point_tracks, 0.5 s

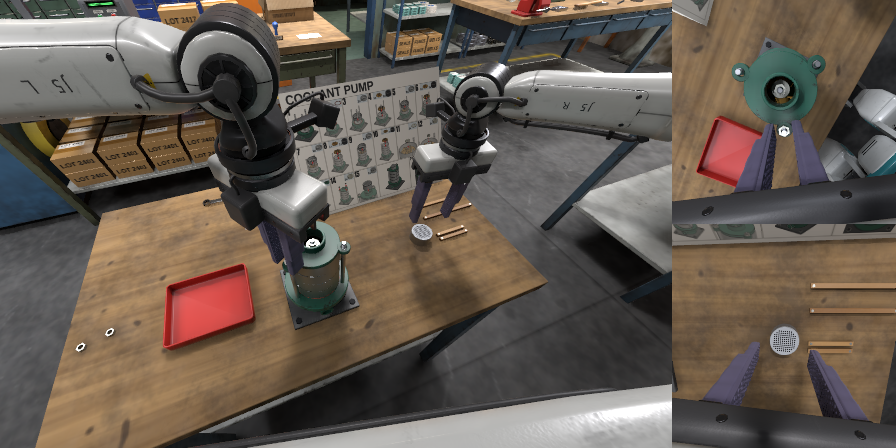R 207 -24 563, 0 64 77, 98 -16 13, 64. L -73 52 381, 0 64 77, 80 46 -38, 22. Base. Head -7 50. Camera 513, 0 -64 -77
0: (447.8, 168.4, 0.471)
1: (411.3, 215.0, 0.557)
2: (446.6, 209.3, 0.569)
10: (271.0, 201.3, 0.289)
11: (296.9, 265.4, 0.373)
12: (276.3, 250.9, 0.389)
base: (0.000, 0.000, 0.000)
head: (-0.122, 0.880)

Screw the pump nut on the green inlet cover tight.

0: (447.8, 168.4, 0.470)
1: (411.3, 215.0, 0.557)
2: (446.6, 209.3, 0.568)
10: (271.2, 201.2, 0.289)
11: (300.3, 254.3, 0.385)
12: (272.4, 261.6, 0.377)
